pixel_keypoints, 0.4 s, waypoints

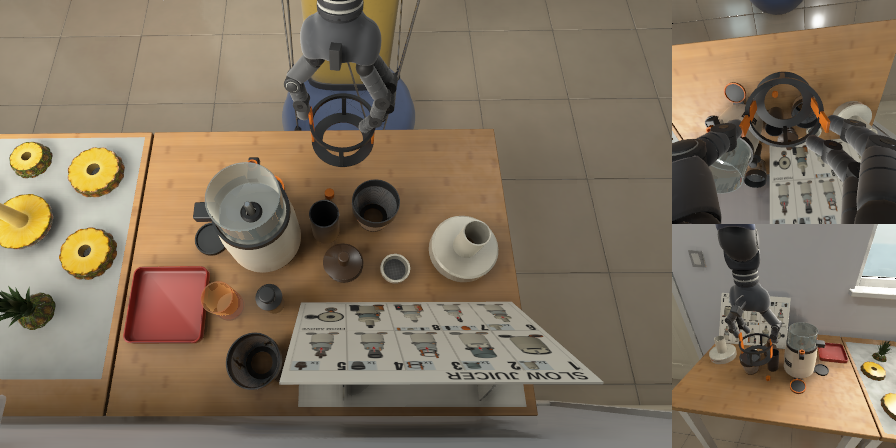R 9 -183 697, 2 53 85, 99 13 -10, 94, tips 0 -64 177, 15 64 178, -15 41 177. Base. Camera 855, -2 -35 -94

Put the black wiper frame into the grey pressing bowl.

R424242294404350326474359328t500514500i500479500m500501501 B500500500
